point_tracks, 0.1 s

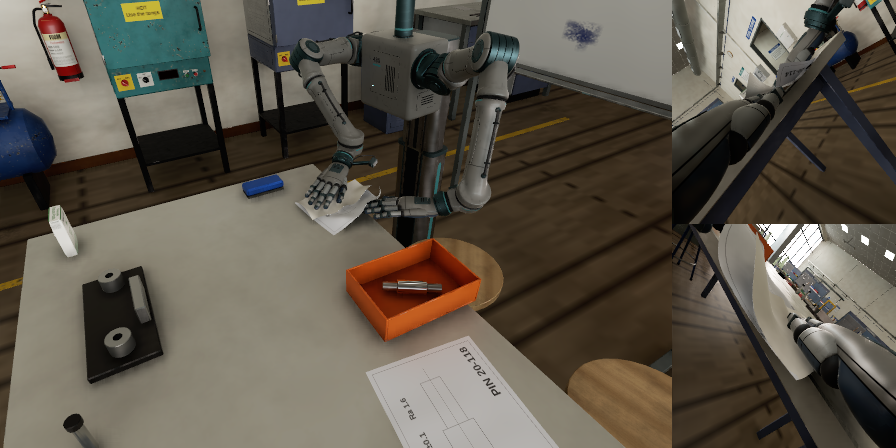R -13 -46 1189, -19 94 28, -34 21 -92, 25, tips 50 105 74, 27 141 92, 5 150 97, -18 142 92, -40 121 80. L 159 8 1099, -43 70 57, 89 44 13, 27, tips 55 -104 74, 27 -141 91, 4 -150 97, -18 -142 92, -39 -120 81. Camera 1492, -2 -81 -59
0: (338.4, 167.7, 1.155)
1: (333.3, 206.2, 1.210)
2: (328.0, 208.8, 1.169)
3: (0.050, 0.105, 0.074)
4: (0.027, 0.141, 0.092)
5: (0.005, 0.150, 0.097)
6: (-0.018, 0.142, 0.092)
7: (-0.040, 0.121, 0.080)
10: (417.2, 193.3, 1.031)
11: (400.5, 229.6, 1.102)
12: (385.7, 222.1, 1.096)
13: (0.055, -0.104, 0.074)
14: (0.027, -0.141, 0.091)
15: (0.004, -0.150, 0.097)
16: (-0.018, -0.142, 0.092)
17: (-0.039, -0.120, 0.081)

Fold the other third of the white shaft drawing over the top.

0: (338.0, 169.1, 1.156)
1: (333.1, 207.2, 1.212)
2: (328.0, 210.1, 1.172)
3: (0.050, 0.104, 0.076)
4: (0.027, 0.139, 0.093)
5: (0.004, 0.147, 0.101)
6: (-0.018, 0.142, 0.091)
10: (417.0, 193.7, 1.030)
11: (400.4, 229.9, 1.102)
12: (385.5, 222.5, 1.096)
13: (0.056, -0.104, 0.075)
15: (0.004, -0.149, 0.097)
16: (-0.017, -0.142, 0.092)
17: (-0.039, -0.119, 0.082)
